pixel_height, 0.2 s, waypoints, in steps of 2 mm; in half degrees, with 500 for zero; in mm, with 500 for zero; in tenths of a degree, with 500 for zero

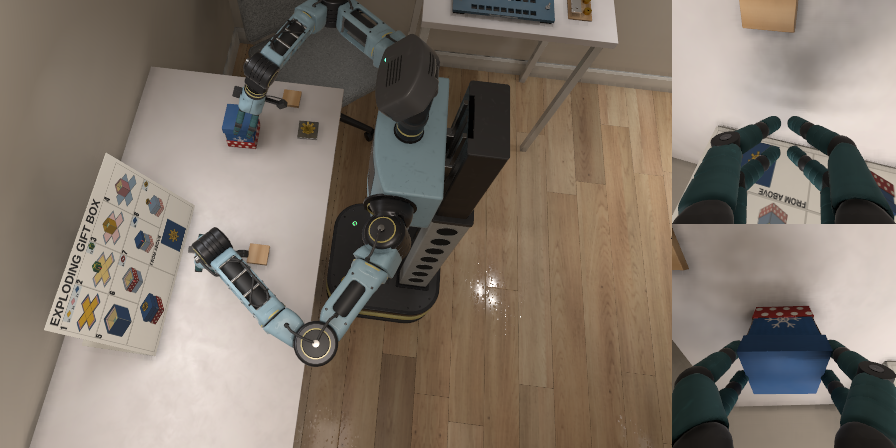R -228 1221 804, -31 95 1, -10 -3 -99, 81, tips 19 -48 131, 19 49 131, -19 49 132, -19 -48 131. L -305 1246 404, -27 94 22, -6 22 -97, 6, tips 19 11 131, 19 -11 131, -19 -12 131, -19 11 131. Base. Camera 2118, 2 93 37, 100 -2 0

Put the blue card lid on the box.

R245117448502500501485t500507500i500487501m500488501r500512501 L206254436500500500501t500500500i500500500m500501500r500500500 B500500500
